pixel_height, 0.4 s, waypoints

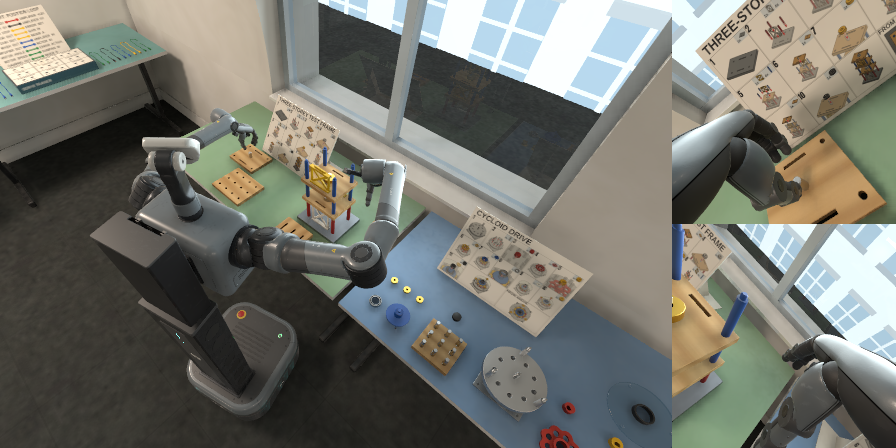R 169 903 885, 0 100 0, 46 0 89, 96, tips 17 -13 122, 29 106 123, 6 107 125, -18 107 121. L -400 1098 1390, 0 100 0, -68 0 -73, 36, tips 17 -20 124, 26 -73 125, 6 -73 125, -13 -40 67. Base. Camera 1207, 2 78 63, 100 -3 0

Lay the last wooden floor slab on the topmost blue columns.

R374192304 L248148074501500500500t500500500i500500500m500499499r500500499 B500500500
